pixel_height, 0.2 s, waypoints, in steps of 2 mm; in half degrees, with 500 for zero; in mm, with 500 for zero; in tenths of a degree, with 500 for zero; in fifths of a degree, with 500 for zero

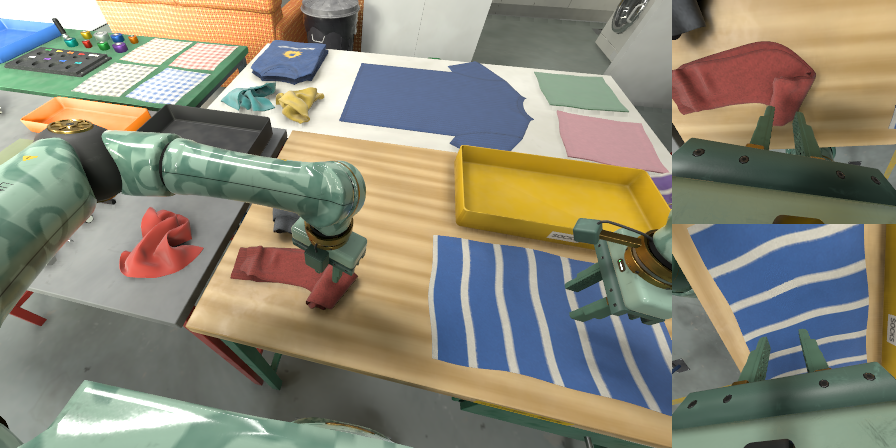R 384 433 186, -6 100 6, 29 -4 96, 40. L -14 469 258, -2 100 2, 86 3 -51, 26. Base. Head 10 52. Camera 1405, 0 79 62, 100 0 0

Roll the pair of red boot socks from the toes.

R578299486 L332272468506500510500 B500500500
